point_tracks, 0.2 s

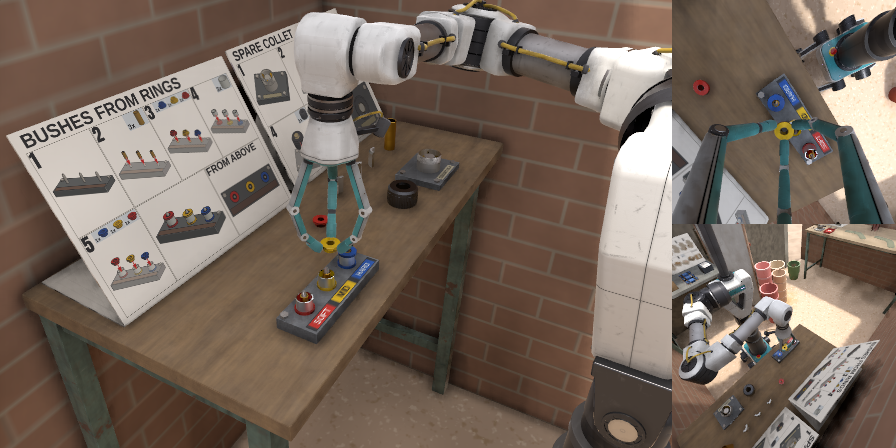R -8 26 864, 0 84 54, -5 54 -84, 26, tips 0 -19 199, 16 10 200, -17 10 200. Base. Camera 573, 0 -84 -54
0: (329.4, 169.1, 0.800)
1: (330.3, 231.6, 0.884)
2: (328.4, 248.7, 0.845)
3: (0.000, -0.019, 0.199)
4: (0.016, 0.010, 0.200)
5: (-0.017, 0.010, 0.200)
base: (0.000, 0.000, 0.000)

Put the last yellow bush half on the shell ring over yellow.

0: (326.8, 178.9, 0.786)
1: (327.6, 244.2, 0.864)
2: (326.5, 256.3, 0.837)
3: (0.000, -0.015, 0.198)
4: (0.010, 0.007, 0.198)
5: (-0.010, 0.007, 0.198)
